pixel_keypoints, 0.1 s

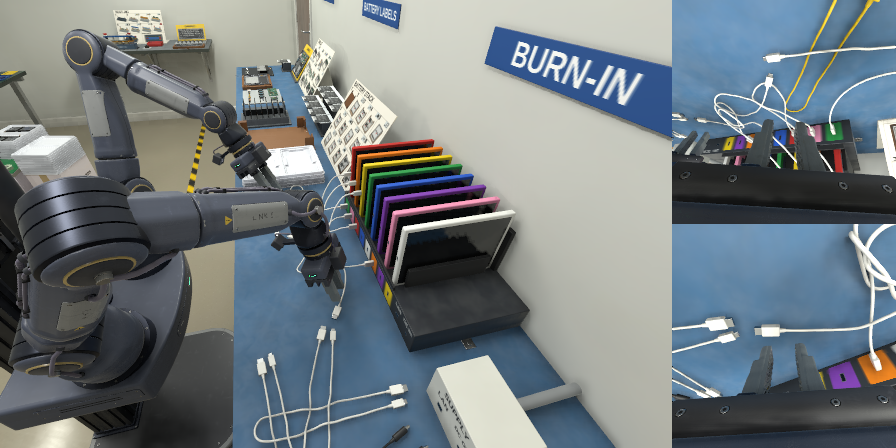R 2 147 682, 31 78 54, 24 -61 75, 24. L -172 -96 848, 53 76 38, 28 -58 77, 23. Base. Camera 607, 1 -77 -64

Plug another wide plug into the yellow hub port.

R484538501495611498503588496 L411394487441444489435455488
